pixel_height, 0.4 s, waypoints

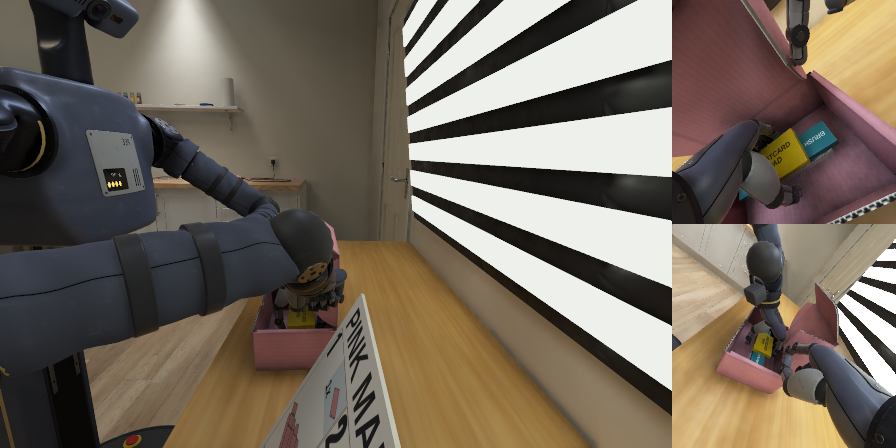R -37 258 443, 3 98 21, 10 -21 97, 0, tips 33 78 94, 29 110 121, 5 40 64, -10 37 59, -22 37 55. L -69 359 604, 1 100 -1, -100 1 -7, 61, tips 15 -9 124, 21 -83 125, 4 -87 125, -12 -89 122, -27 -89 109. Base. Camera 376, 0 22 98, 100 -2 0

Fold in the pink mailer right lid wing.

R309324118498499500500t500500500i500502499m500500500r500500500l500500500 L300328010500500501505t500502500i500496500m500500500r500500500l500499500 B500500501
